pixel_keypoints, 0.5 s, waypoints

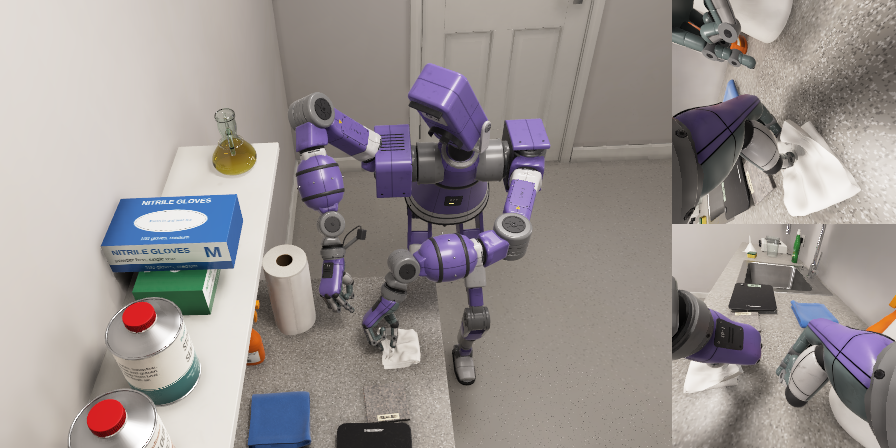R 37 217 1604, 44 77 46, -45 63 -63, 0, tips 21 44 80, 17 48 124, 6 44 74, -10 41 67. L 129 308 1587, 32 92 23, 94 -30 -14, 5, tips 16 -32 123, 16 -60 124, 6 -44 73, -10 -40 65. Camera 1342, -7 -73 -68

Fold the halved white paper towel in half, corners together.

Rt500500500i500499500m500500500r500500500 L534609497554670497542675497t499505501i499494501m500500502r500500502
